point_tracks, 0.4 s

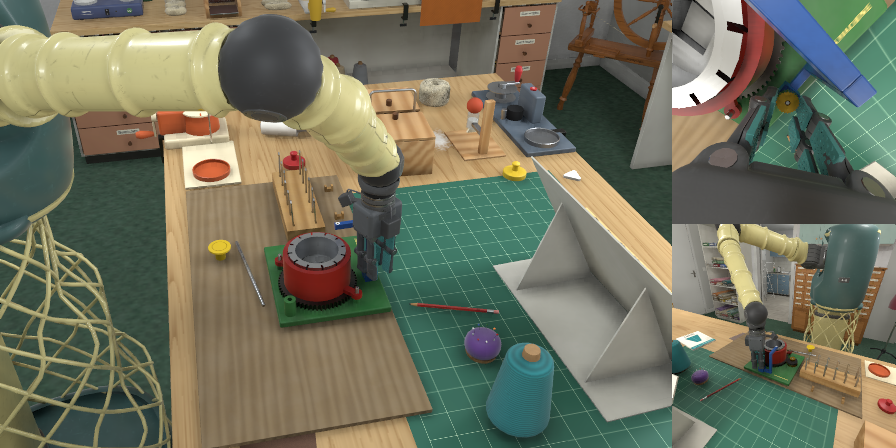R 77 78 1342, 0 81 58, 80 -35 49, 26. Base. Camera 919, 0 -81 -58
0: (376.3, 212.4, 1.272)
1: (365.0, 266.7, 1.331)
2: (383.0, 257.8, 1.353)
base: (0.000, 0.000, 0.000)

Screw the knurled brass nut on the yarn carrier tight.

0: (373.5, 212.9, 1.271)
1: (361.3, 264.5, 1.337)
2: (381.0, 261.2, 1.346)
